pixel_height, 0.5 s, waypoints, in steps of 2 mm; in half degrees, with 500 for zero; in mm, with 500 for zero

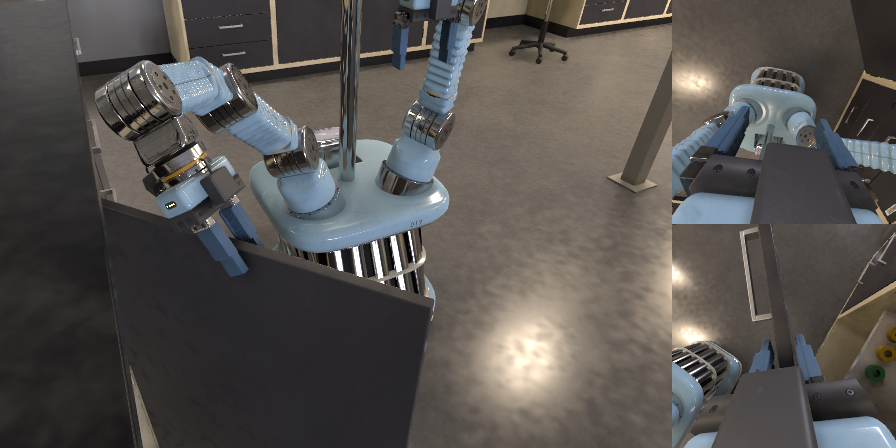R -114 400 491, 49 84 -22, -41 0 -91, 33. L 167 274 932, 0 100 0, -90 0 -44, 94. Camera 1203, 1 58 82, 100 -1 0

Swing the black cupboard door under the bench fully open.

R244255401499500500482 L421057464500500500500
